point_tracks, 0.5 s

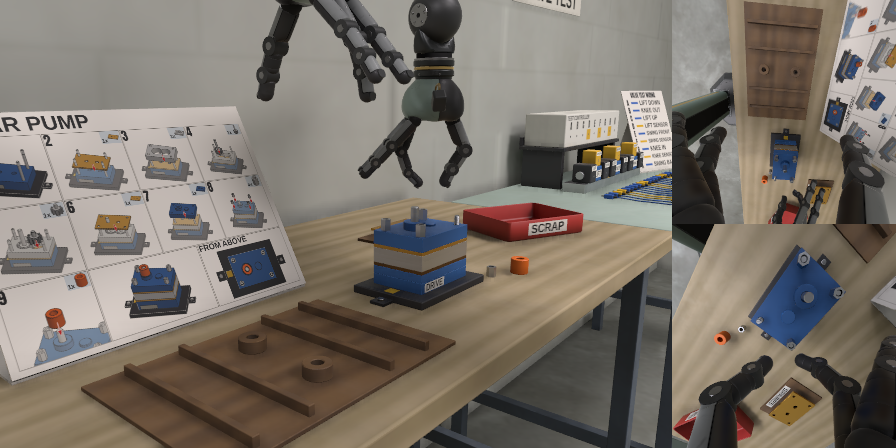R 146 -73 927, 1 98 21, -100 1 -2, 24, tips 0 -22 145, 23 103 129, 0 20 147, -23 102 130. L -25 -148 649, 0 98 22, -75 -14 65, 126, tips 0 76 145, 23 -103 129, 0 -74 147, -23 -103 129. Base. Camera 287, -1 -98 -21
0: (432.1, 95.7, 0.901)
1: (444.5, 175.5, 0.928)
2: (415.7, 175.9, 0.927)
3: (0.000, -0.022, 0.145)
4: (0.023, 0.103, 0.129)
5: (0.000, 0.020, 0.147)
6: (-0.023, 0.102, 0.130)
10: (310.4, -34.0, 0.623)
11: (266.0, 86.0, 0.696)
12: (365.1, 84.9, 0.601)
13: (0.000, 0.076, 0.145)
14: (0.023, -0.103, 0.129)
15: (0.000, -0.074, 0.147)
16: (-0.023, -0.103, 0.129)
base: (0.000, 0.000, 0.000)

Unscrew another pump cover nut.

0: (427.5, 101.0, 0.903)
1: (440.4, 181.1, 0.924)
2: (410.8, 180.4, 0.933)
3: (0.000, -0.021, 0.145)
6: (-0.023, 0.103, 0.129)
10: (310.5, -33.6, 0.623)
11: (266.1, 86.4, 0.696)
12: (365.2, 85.3, 0.601)
16: (-0.023, -0.102, 0.129)
